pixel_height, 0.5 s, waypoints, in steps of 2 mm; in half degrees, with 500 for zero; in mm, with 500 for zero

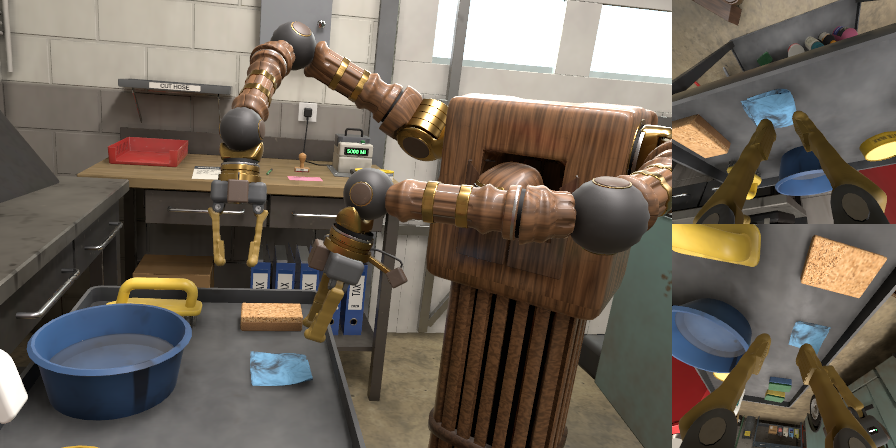R -140 287 834, 4 95 -30, 99 0 11, 34. L -3 347 728, -29 96 -3, 12 0 -99, 23. Camera 1265, 2 25 97, 100 -8 0

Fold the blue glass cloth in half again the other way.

R235256489 L304361427501502486500
